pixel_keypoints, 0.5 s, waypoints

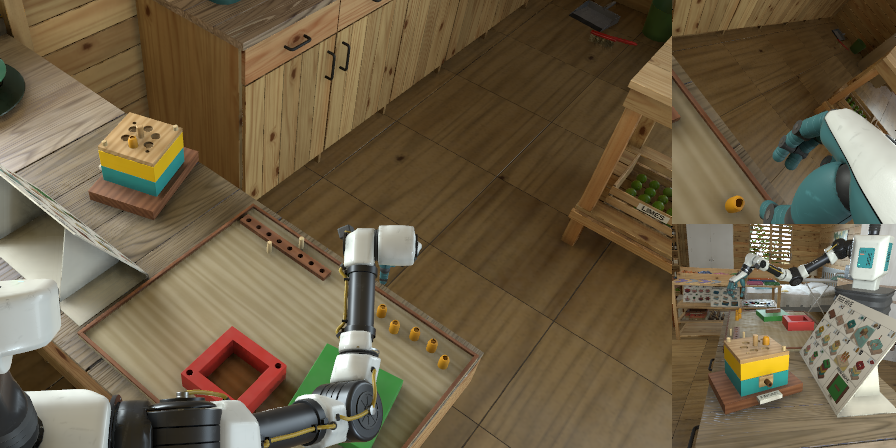R 108 98 1475, -10 68 72, 29 -67 68, 38, tips 15 21 125, 24 73 125, 7 74 125, -10 40 66, -21 39 59. Base. Camera 1288, 10 -69 -72

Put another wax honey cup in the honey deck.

R555564553541629552552602549t500500500i499500500m500500500r500500500l500500500 B500500500
